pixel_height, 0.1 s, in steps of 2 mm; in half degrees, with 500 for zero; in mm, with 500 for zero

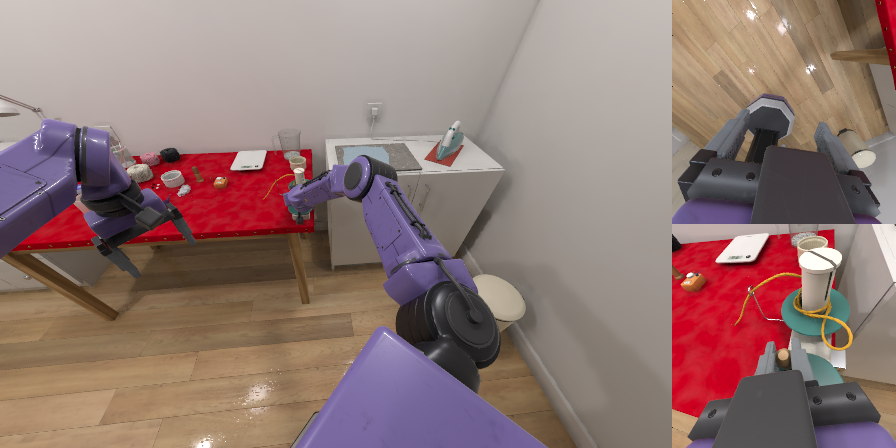R -181 573 760, -33 54 77, 92 -1 40, 22. L -345 352 282, 0 100 0, 64 0 77, 94. Camera 1395, 0 70 72, 100 0 0

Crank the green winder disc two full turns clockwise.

R295195411500501499498 L162252522500500500500
